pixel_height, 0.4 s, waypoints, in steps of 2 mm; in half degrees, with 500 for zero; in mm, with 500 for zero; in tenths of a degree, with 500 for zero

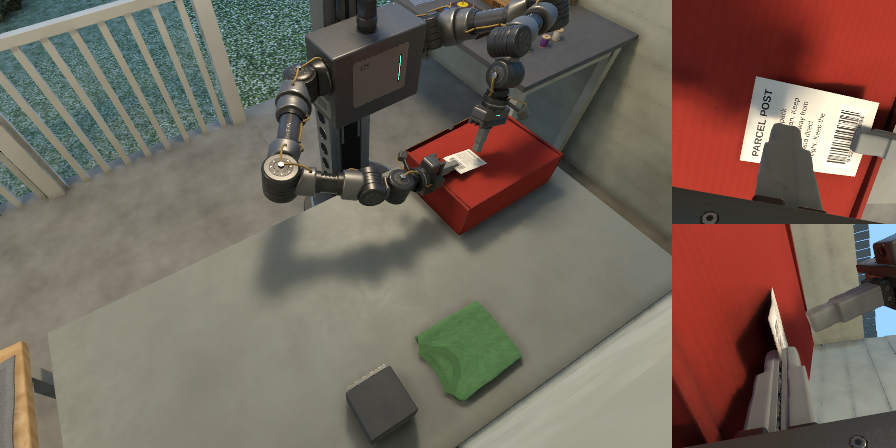R 300 850 796, 83 19 52, 16 -98 10, 0. L 376 828 845, -18 94 -31, -80 -32 -51, 0. Base. Camera 1777, -4 82 58, 100 5 0

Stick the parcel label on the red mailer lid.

R451165462500500500502 L475148472 B500500500
